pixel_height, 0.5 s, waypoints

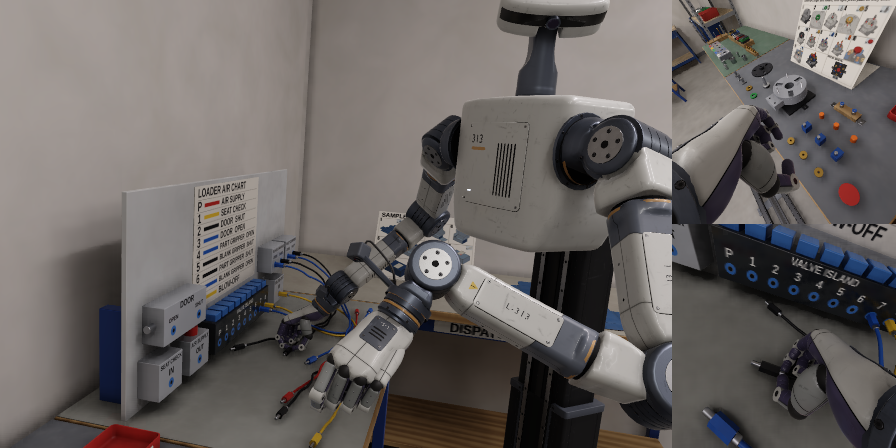R -85 577 1357, -12 93 -34, -94 0 34, 0, tips 18 36 107, 19 53 109, 6 44 74, -10 40 66, -21 39 60. L 15 345 653, -31 93 18, 52 0 86, 18, tips 17 -24 106, 17 -70 107, 6 -44 74, -10 -40 66, -22 -39 60. Base. Camera 574, 1 16 99, 100 -7 0

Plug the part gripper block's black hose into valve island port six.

R290340029t501512493i502490493m500500496r500500496l501501496 L329403228500500500501t500501500m500500500r500500500l500500500 B500500500
